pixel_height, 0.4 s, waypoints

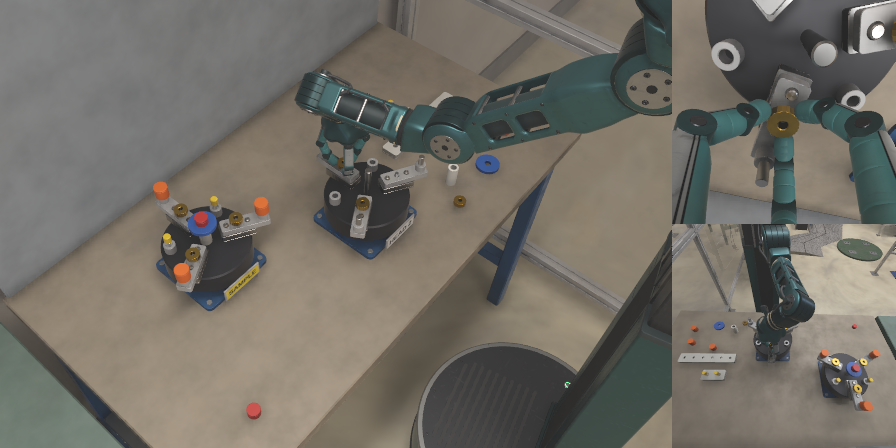R 27 1085 984, 0 100 0, -78 0 -63, 25, tips 0 -22 153, 17 10 153, -19 11 153. Camera 1221, 1 80 60, 100 -1 0

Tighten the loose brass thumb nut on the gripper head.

R344160136500499500505t500498500i502501499m498501499
